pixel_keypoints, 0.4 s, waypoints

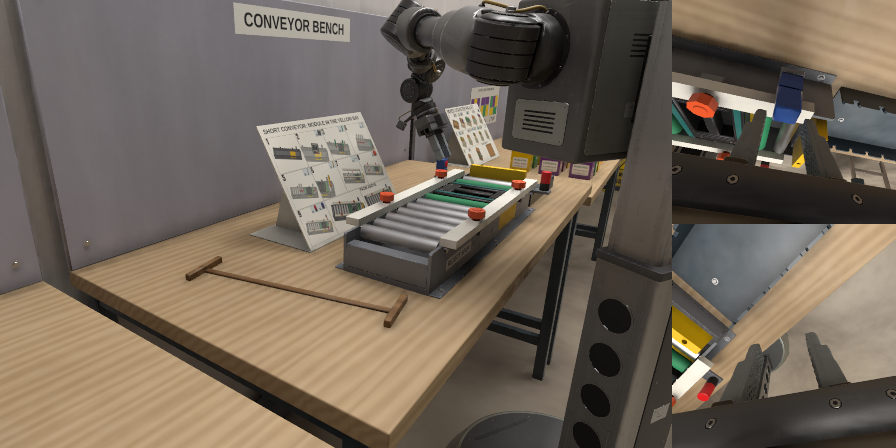R 685 -289 1363, -1 95 32, 91 -13 39, 46. L 318 -206 1366, 39 92 2, 59 -26 77, 38. Base. Camera 1214, 1 -95 -33

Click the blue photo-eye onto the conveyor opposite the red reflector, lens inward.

R736289500 L578314452598372452589375451 B500500500
